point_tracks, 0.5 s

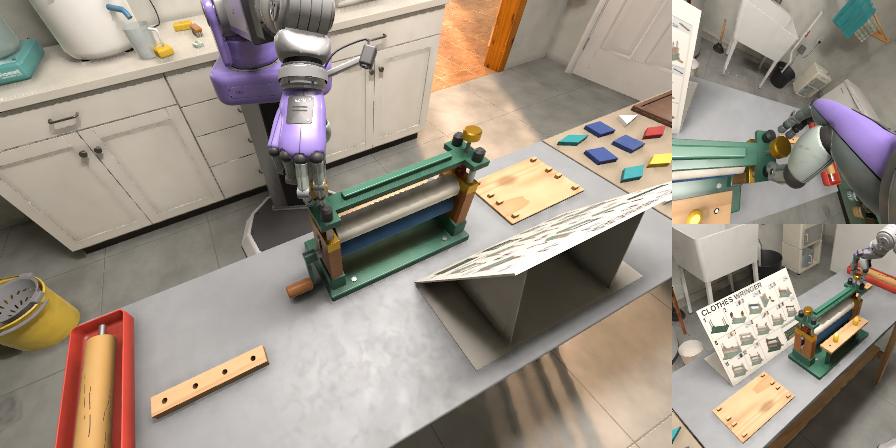R -28 -60 467, 6 64 76, -11 77 -63, 47, tips 15 17 122, 24 78 123, 7 78 123, -8 31 78, -18 32 70. Base. Camera 586, -7 -65 -76
0: (306.7, 112.6, 0.376)
1: (320.0, 170.0, 0.488)
2: (313.7, 199.5, 0.446)
3: (0.015, 0.017, 0.122)
4: (0.024, 0.078, 0.123)
5: (0.007, 0.078, 0.123)
6: (-0.008, 0.031, 0.078)
7: (-0.018, 0.032, 0.070)
base: (0.000, 0.000, 0.000)

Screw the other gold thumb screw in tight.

0: (305.6, 112.6, 0.376)
1: (306.3, 172.7, 0.487)
2: (327.7, 196.3, 0.449)
3: (0.015, 0.016, 0.122)
4: (0.024, 0.079, 0.123)
